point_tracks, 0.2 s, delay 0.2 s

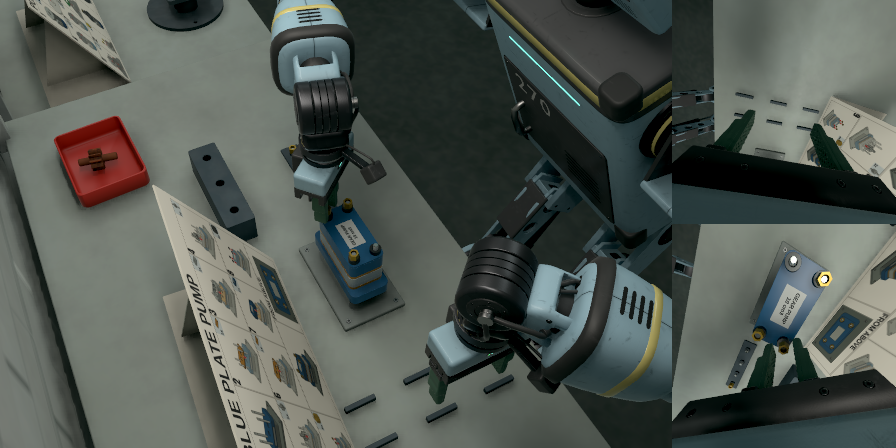R -16 -26 1087, 1 61 79, -39 73 -56, 25. L 161 186 857, 1 61 79, -89 36 -26, 78. Base. Camera 992, -1 -61 -79
0: (323.2, 151.8, 0.992)
1: (330.6, 195.4, 1.100)
2: (319.0, 216.5, 1.074)
10: (482.3, 327.1, 0.763)
11: (432.9, 393.3, 0.844)
12: (501.1, 359.6, 0.870)
base: (0.000, 0.000, 0.000)

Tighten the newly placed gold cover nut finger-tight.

0: (323.4, 152.3, 0.992)
1: (317.9, 196.5, 1.099)
2: (332.8, 216.0, 1.075)
10: (482.3, 327.1, 0.763)
11: (432.9, 393.3, 0.845)
12: (501.1, 359.6, 0.870)
